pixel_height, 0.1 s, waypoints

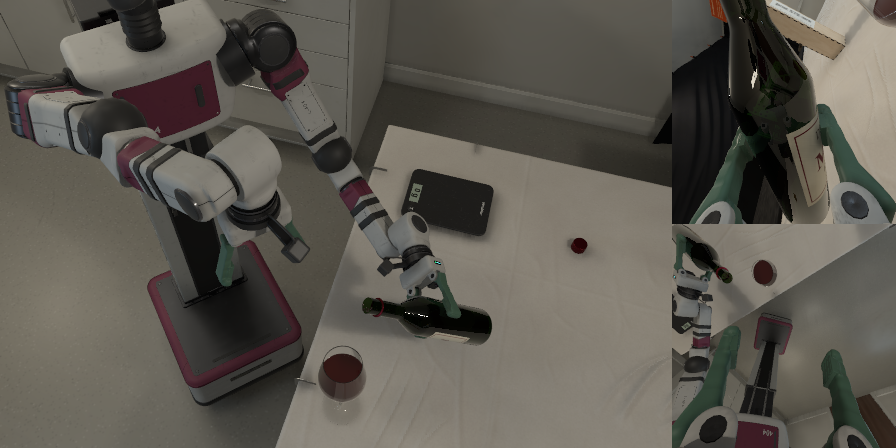R -100 756 470, 0 100 0, -88 0 -47, 100. L 199 1083 534, 17 0 -98, -59 80 -10, 74. Camera 1317, 1 82 57, 100 -1 0

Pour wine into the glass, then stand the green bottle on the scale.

R261257562500500500500 L434302235496500522486
